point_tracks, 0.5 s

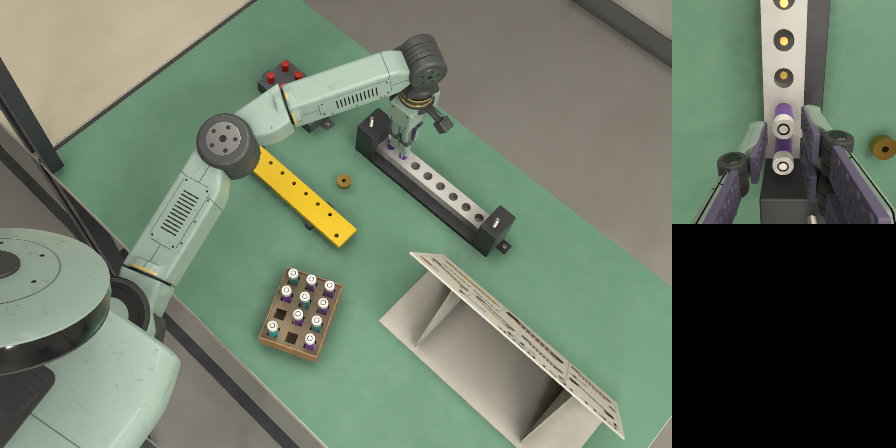R 142 -170 1494, -3 44 90, -69 64 -33, 25. Base. Camera 1367, 3 -43 -90
0: (413.1, 103.1, 1.386)
1: (413.1, 131.1, 1.501)
2: (398.2, 144.7, 1.486)
base: (0.000, 0.000, 0.000)

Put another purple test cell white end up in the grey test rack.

0: (388.9, 121.1, 1.312)
1: (392.7, 151.1, 1.426)
2: (372.3, 160.9, 1.415)
